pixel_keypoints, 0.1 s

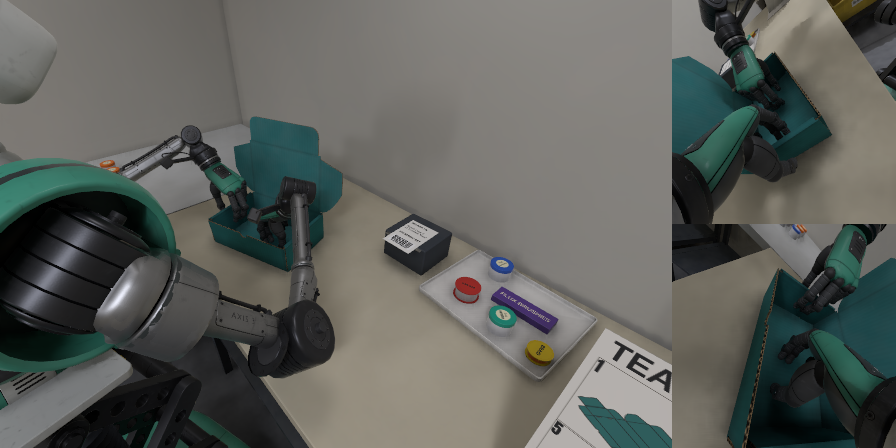R -159 52 913, 2 82 57, -69 -40 60, 40, tips 15 19 124, 23 73 125, 6 75 125, -10 41 64, -21 39 58. L -290 -28 970, 1 82 58, -85 -29 43, 37, tips 15 -21 124, 24 -73 125, 6 -72 125, -10 -40 66, -22 -39 59. Base. Camera 576, -2 -82 -57

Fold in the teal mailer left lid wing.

R434479511447545506432528511t500500500i500502501m500501501r500500499l500500500 L387425503387478504404488500t500501500i500500500m500500500r500500499l500500500 B500500500
